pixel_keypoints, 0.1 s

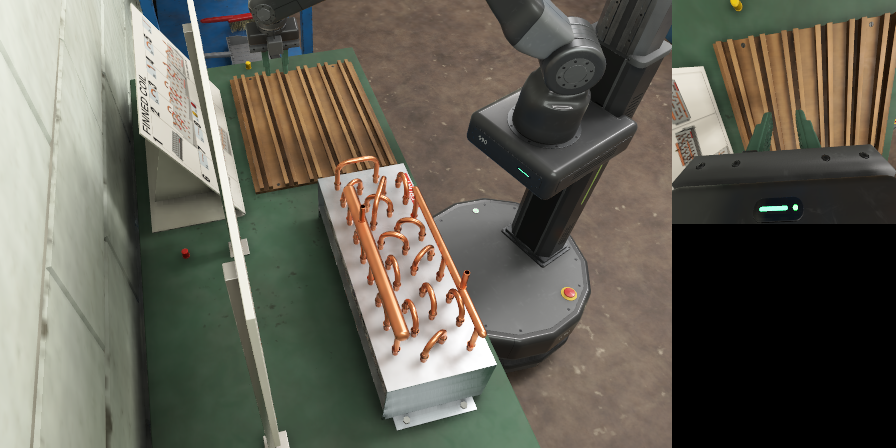R -140 -364 1345, -1 54 84, 98 -16 11, 30. Base. Camera 926, 1 -62 -78

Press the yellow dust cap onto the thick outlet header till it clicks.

R425197531419260530440257529 B500500500
